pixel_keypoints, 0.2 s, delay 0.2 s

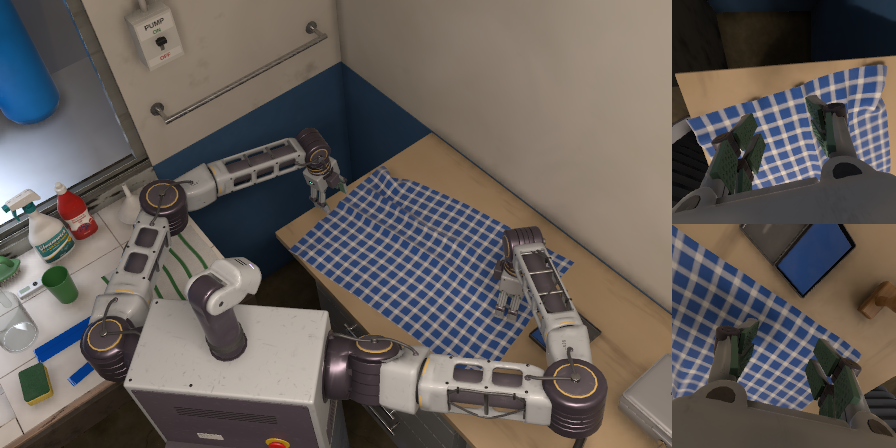R 423 187 1653, 8 62 78, -40 73 -55, 72. L -15 -79 1912, 20 50 85, 62 -73 28, 65. Camera 1552, -8 -62 -78

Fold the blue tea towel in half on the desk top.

R689560508691584503674620511 L494412505514425505493463506
